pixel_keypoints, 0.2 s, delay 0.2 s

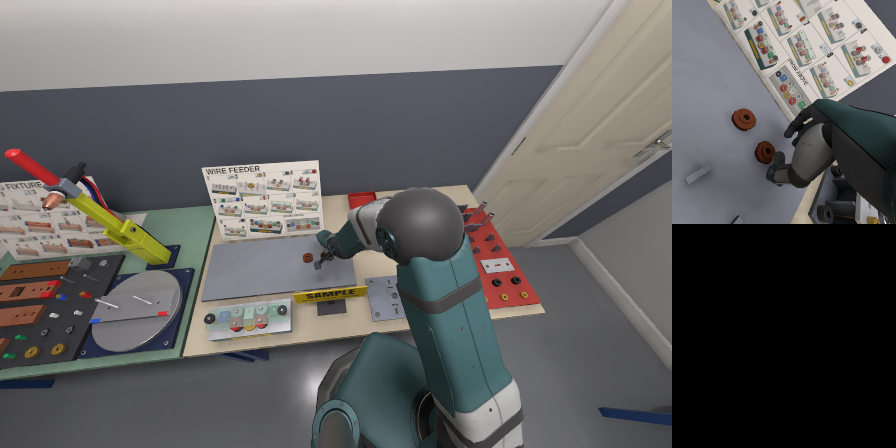R -38 102 842, 1 58 82, -45 -73 52, 16, tips 17 26 107, 17 69 108, 7 44 75. Base. Head 34 55. Camera 807, 0 -58 -82

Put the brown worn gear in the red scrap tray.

R487515509490544512488536504t500501500i500500500m500500500 B500500500 E499500
